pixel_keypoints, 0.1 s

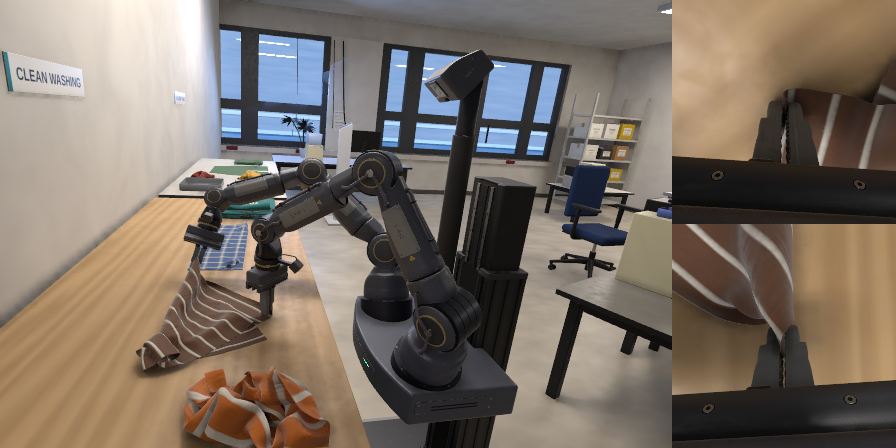R -428 133 1129, -23 94 -27, -91 -30 -29, 2. L -183 225 992, -7 96 27, -53 20 -83, 2. Base. Camera 1318, 7 -96 -28

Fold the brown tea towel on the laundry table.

R373504500362560499358559502 L431558493428622498432620491 B500500500
